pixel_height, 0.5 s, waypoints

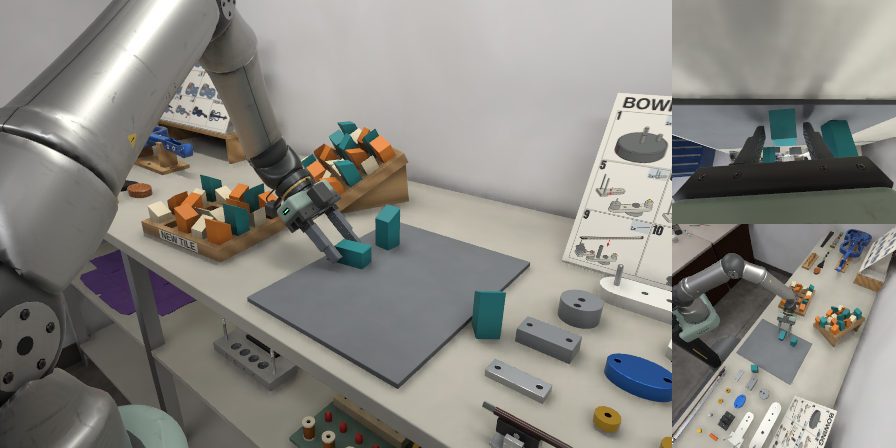R -1 373 732, 60 70 -38, 54 0 84, 54. Base. Camera 406, -2 41 91, 100 4 0

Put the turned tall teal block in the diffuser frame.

R342241043501500502475 B500500500
